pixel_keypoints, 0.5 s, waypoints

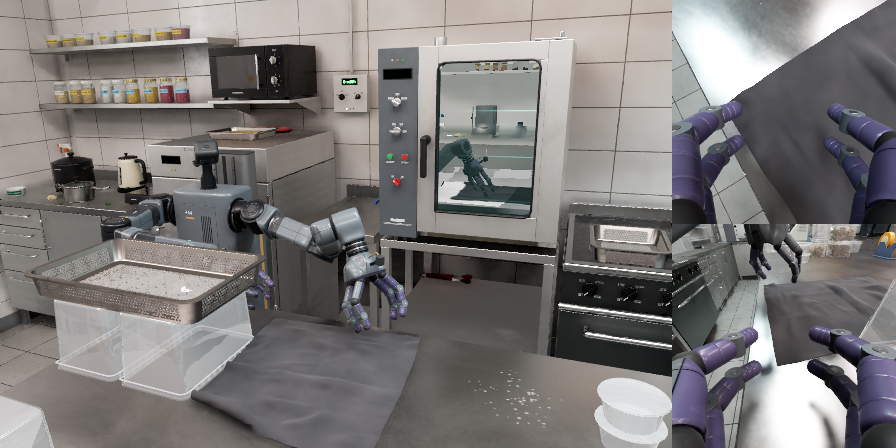R -224 208 1594, 83 42 -36, -49 26 -83, 57, tips 22 -38 176, 22 38 176, -22 38 176, -22 -38 176. L 116 248 1418, 31 94 -17, -83 18 -53, 97, tips 22 59 176, 22 -57 176, -22 -59 176, -22 61 176. Camera 705, -3 -96 -27

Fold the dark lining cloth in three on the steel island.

R398581492437601495421617490t500500500i500500500m500500500r500500500 L535579498543652499567631506t500492500i500509500m500509500r500490500
